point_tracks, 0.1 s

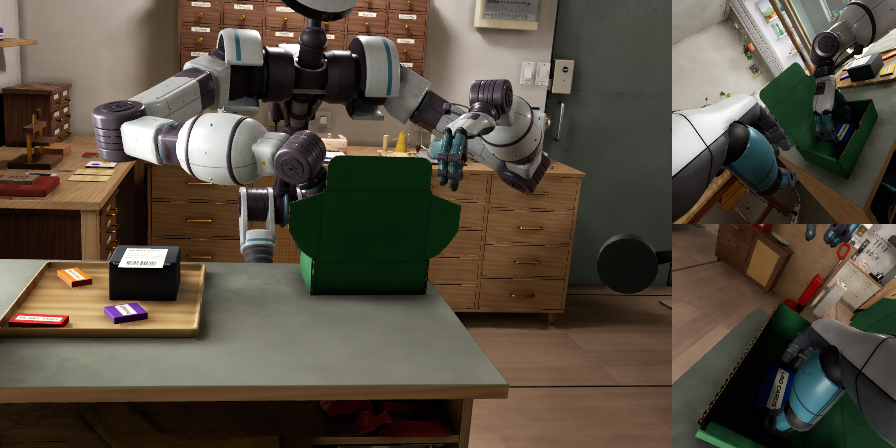R 30 82 1578, -5 97 24, 98 1 18, 85, tips 21 6 153, 30 111 155, 6 112 155. L 248 -96 1657, -20 98 -7, 39 15 91, 30, tips 21 -33 153, 30 -83 155, 6 -84 154. Base. Camera 1361, 6 -97 -24
0: (353.1, 205.9, 1.548)
1: (324.5, 263.0, 1.568)
2: (374.8, 262.8, 1.587)
3: (0.021, 0.006, 0.153)
4: (0.030, 0.111, 0.155)
5: (0.006, 0.112, 0.155)
10: (460.8, 124.7, 1.666)
11: (453.2, 180.9, 1.680)
12: (447.3, 176.2, 1.635)
13: (0.021, -0.033, 0.153)
14: (0.030, -0.083, 0.155)
15: (0.006, -0.084, 0.154)
base: (0.000, 0.000, 0.000)

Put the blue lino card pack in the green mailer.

0: (353.6, 183.3, 1.539)
1: (321.7, 241.0, 1.557)
2: (378.4, 241.1, 1.578)
3: (0.021, -0.002, 0.153)
4: (0.030, 0.116, 0.155)
5: (0.006, 0.117, 0.155)
10: (460.6, 124.6, 1.666)
11: (453.1, 180.8, 1.680)
12: (447.2, 176.1, 1.635)
